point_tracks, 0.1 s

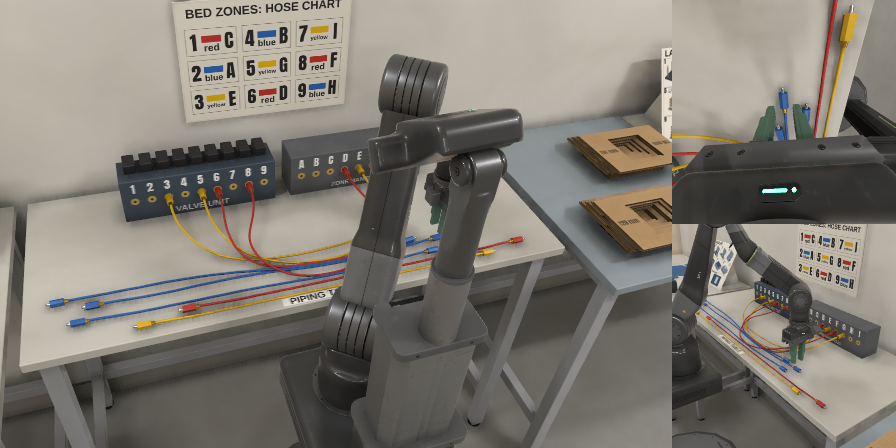R 251 0 1494, -6 76 65, 39 61 -69, 25. Base. Camera 1006, 6 -76 -65
0: (446.1, 183.5, 1.417)
1: (432.9, 217.3, 1.510)
2: (442.2, 228.5, 1.479)
base: (0.000, 0.000, 0.000)

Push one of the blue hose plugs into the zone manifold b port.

0: (445.3, 191.3, 1.429)
1: (432.3, 224.4, 1.522)
2: (441.6, 235.6, 1.492)
